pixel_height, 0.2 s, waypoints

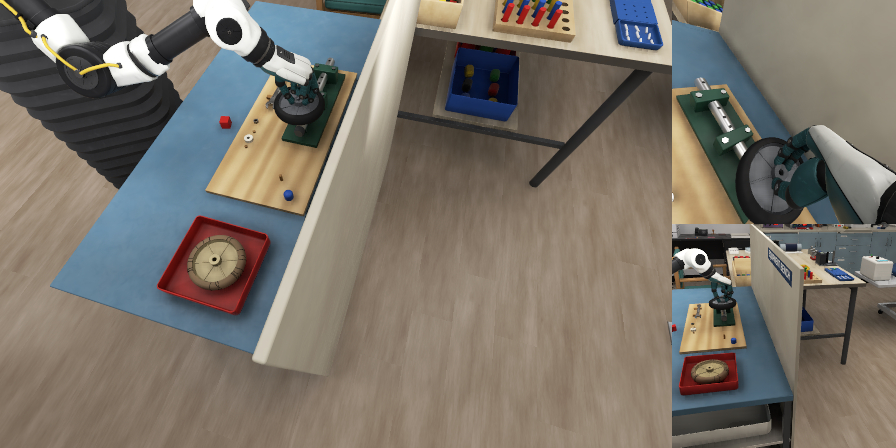R -100 517 603, 0 100 0, 99 0 15, 15, tips 14 30 124, 24 60 125, 5 60 125, -10 43 56, -22 42 50. Base. Camera 647, -2 89 45, 100 2 0

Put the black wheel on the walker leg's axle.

R298103114500500500485t502520493i498488496m500491496r500500500l501499500 B500500500
